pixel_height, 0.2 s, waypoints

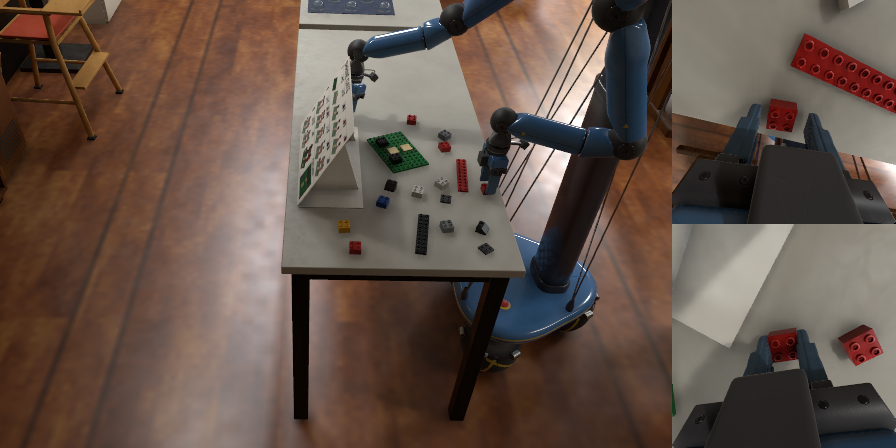R 74 1183 1859, -16 98 -15, -68 1 74, 31. L 500 1174 1482, 0 100 0, -12 0 99, 52. Base. Camera 1203, 2 67 74, 100 -4 0

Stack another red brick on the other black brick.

R344113019500500500469 L487184022 B500500500
